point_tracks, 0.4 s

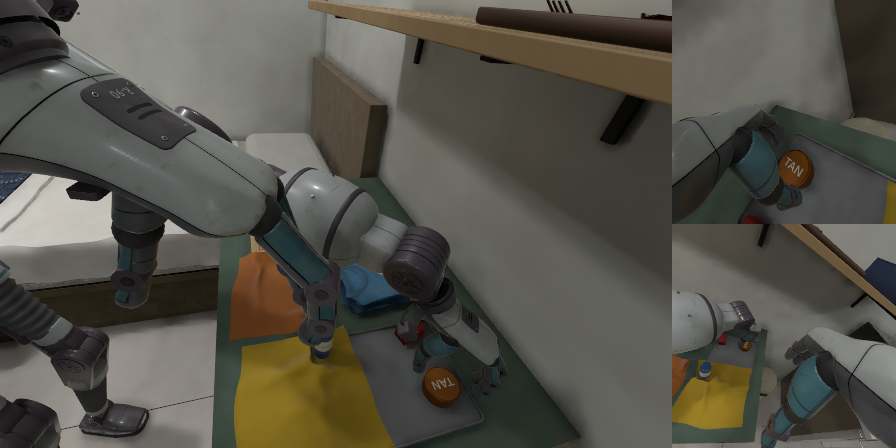R -89 58 241, -8 81 59, 99 10 0, 119, tips 21 -14 152, 30 130 154, 6 130 155. L 206 271 559, -9 80 60, -96 -22 15, 83, tips 21 -6 153, 34 -110 154, 10 -110 154. Base. Camera 590, 8 -80 -59
0: (192.3, 153.5, 0.171)
1: (133.0, 288.3, 0.241)
2: (309.6, 306.7, 0.241)
3: (0.021, -0.014, 0.152)
4: (0.030, 0.130, 0.154)
5: (0.006, 0.130, 0.155)
10: (472.3, 333.9, 0.488)
11: (419.9, 364.1, 0.567)
12: (477.9, 381.0, 0.552)
13: (0.021, -0.006, 0.153)
14: (0.034, -0.110, 0.154)
15: (0.010, -0.110, 0.154)
base: (0.000, 0.000, 0.000)

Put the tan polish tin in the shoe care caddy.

0: (192.3, 152.8, 0.171)
1: (133.0, 287.6, 0.241)
2: (309.6, 306.0, 0.241)
3: (0.021, -0.013, 0.152)
10: (466.9, 344.4, 0.502)
11: (416.5, 372.5, 0.581)
12: (473.2, 389.3, 0.566)
13: (0.022, -0.006, 0.153)
